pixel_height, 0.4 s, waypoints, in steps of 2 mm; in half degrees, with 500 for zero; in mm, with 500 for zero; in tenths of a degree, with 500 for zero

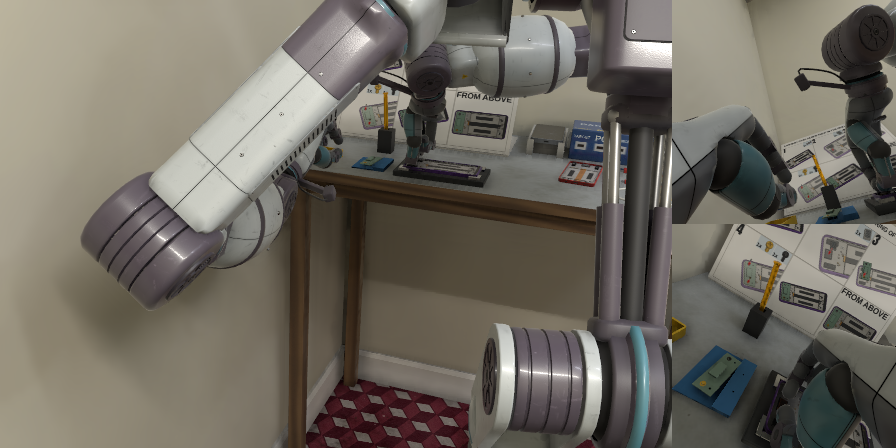R 179 414 1416, -6 100 3, 35 -1 94, 1, tips 24 43 133, 27 74 135, 8 54 93. L 11 367 1350, 44 36 82, 4 91 -42, 0, tips 22 -45 154, 25 -71 155, 9 -55 93. Base. Camera 1254, 1 37 93, 100 -3 0

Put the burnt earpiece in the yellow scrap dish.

R414163418t500500500i500500500m500500500 L334145444500500500501t500500500i500500501m500499500 B500500500
